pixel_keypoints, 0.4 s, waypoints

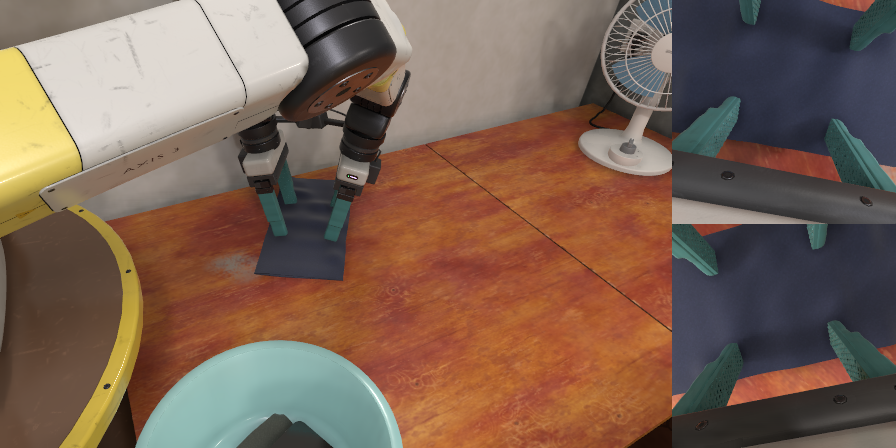R -2 -13 854, -26 74 62, 11 -61 78, 87. L -96 -21 860, 19 78 59, -11 62 -78, 87. Camera 547, 3 -78 -62

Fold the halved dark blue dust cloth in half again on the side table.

R515410511496516510500464509 L430402506443511506453459506
